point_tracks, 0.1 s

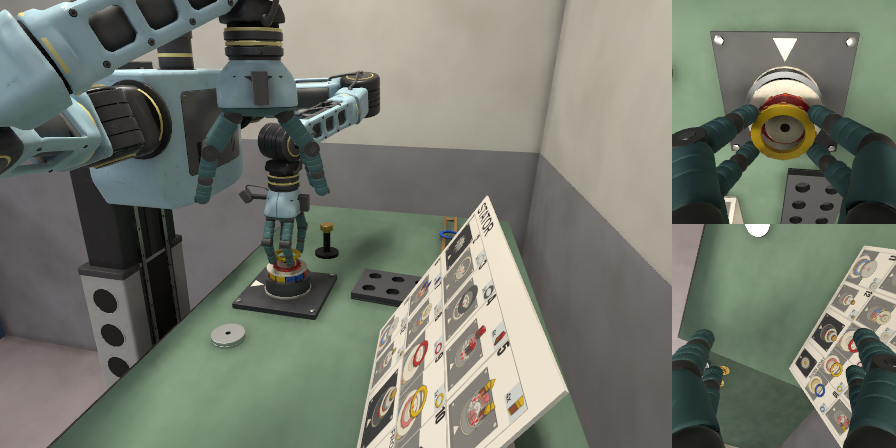R -85 -46 496, 0 94 35, 97 -8 23, 112, tips 19 -66 131, 19 66 131, -19 66 131, -19 -66 131. L -100 56 869, -1 94 35, 24 -34 91, 40, tips 19 27 131, 19 -29 131, -19 -30 131, -19 28 131. Base. Camera 451, 0 -94 -35
0: (254.5, 72.1, 0.454)
1: (201.3, 186.5, 0.481)
2: (317.2, 179.4, 0.511)
3: (0.019, -0.066, 0.131)
4: (0.019, 0.066, 0.131)
5: (-0.019, 0.066, 0.131)
6: (-0.019, -0.066, 0.131)
10: (283.1, 193.8, 0.827)
11: (290.2, 245.4, 0.896)
12: (279.9, 257.2, 0.842)
13: (0.019, 0.027, 0.131)
14: (0.019, -0.029, 0.131)
15: (-0.019, -0.030, 0.131)
16: (-0.019, 0.028, 0.131)
base: (0.000, 0.000, 0.000)

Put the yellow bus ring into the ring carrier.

0: (254.7, 72.1, 0.454)
1: (201.5, 186.5, 0.481)
2: (317.3, 179.4, 0.511)
10: (283.5, 194.8, 0.829)
11: (289.4, 247.5, 0.891)
12: (281.6, 256.4, 0.850)
13: (0.019, 0.019, 0.129)
14: (0.019, -0.016, 0.128)
15: (-0.019, -0.016, 0.128)
16: (-0.019, 0.016, 0.128)
